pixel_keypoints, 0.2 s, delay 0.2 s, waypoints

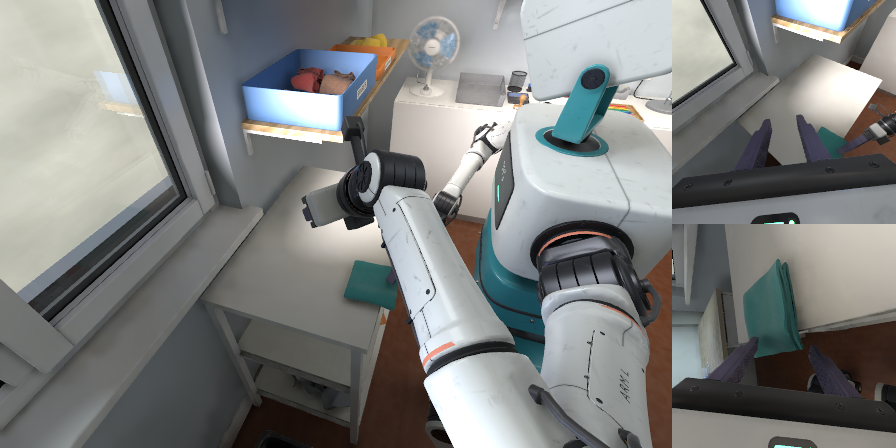R 176 164 953, -52 86 2, 47 26 85, 90. L -26 -27 610, -33 8 94, 88 -34 34, 44. Base. Camera 1545, -2 -75 -66

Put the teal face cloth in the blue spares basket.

R580534494552584494564590494 L510462501500468501469485500 B500500500
